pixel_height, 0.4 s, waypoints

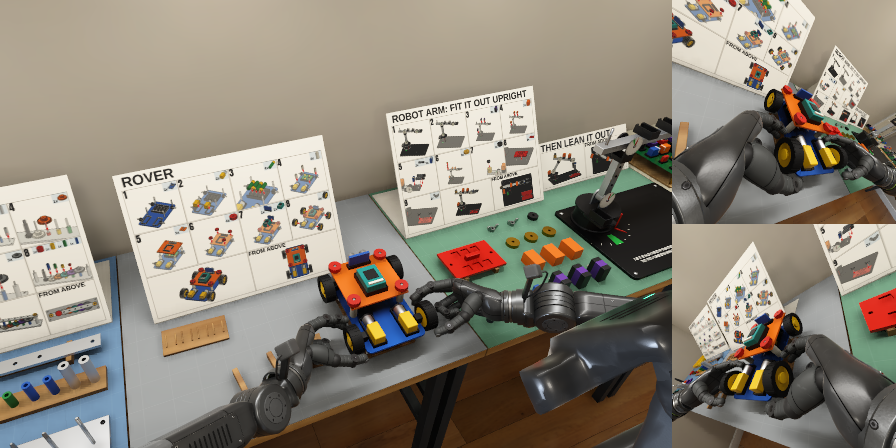R 179 700 571, -89 28 -37, -36 9 93, 73, tips 15 3 124, 24 90 125, 6 91 125, -10 41 66, -22 40 60. L 28 697 508, 89 31 34, 38 -9 -92, 73, tips 14 -3 125, 23 -90 126, 7 -91 125, -10 -41 66, -21 -39 59. Base. Camera 758, 0 64 77, 100 0 0

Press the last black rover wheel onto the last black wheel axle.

R434309064500500500501t500500500i500500500m500499500r500500500l500500500 L342339066500500500501t500500500i500500500m500500500r500501500l500500500 B500500500
